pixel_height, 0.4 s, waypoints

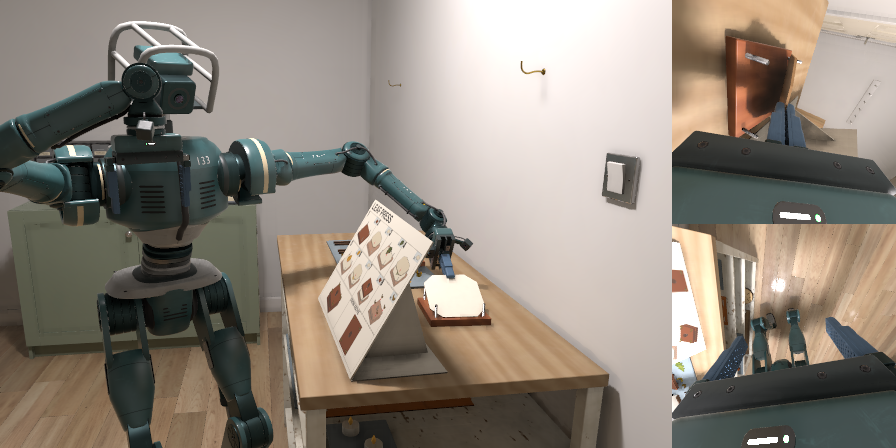R -329 182 929, 0 100 0, -85 0 -53, 110. L 288 434 1272, 6 47 -88, 3 -88 -46, 2. Base. Camera 516, 0 23 97, 100 0 0

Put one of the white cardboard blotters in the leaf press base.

R151202334 L449275082500500500522
